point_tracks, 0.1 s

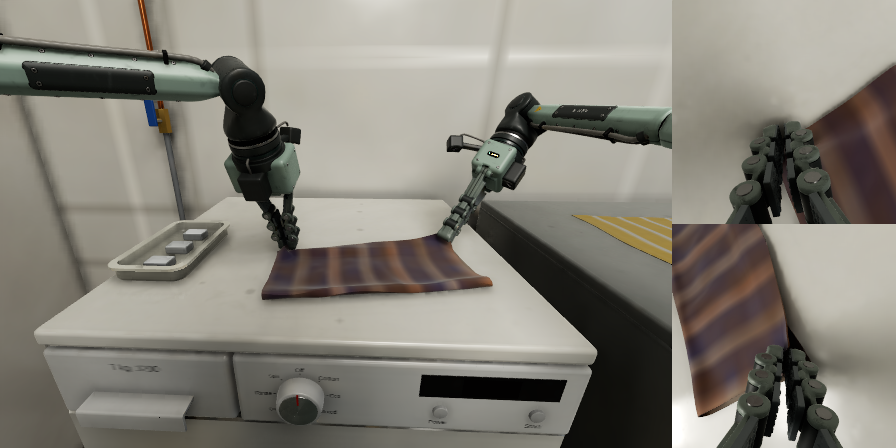R 195 13 518, -57 82 -1, 44 31 84, 4. L -81 23 497, 11 72 69, 98 3 -19, 4. Camera 224, 0 -94 -35
0: (487.0, 173.5, 0.519)
1: (447.1, 228.3, 0.508)
2: (448.8, 232.4, 0.528)
10: (266.5, 177.2, 0.414)
11: (292.9, 237.0, 0.494)
12: (279.2, 236.3, 0.499)

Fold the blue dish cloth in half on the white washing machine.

0: (482.0, 167.4, 0.509)
1: (445.1, 227.5, 0.501)
2: (449.0, 231.4, 0.531)
10: (265.7, 177.2, 0.414)
11: (299.3, 237.3, 0.492)
12: (271.7, 236.0, 0.501)
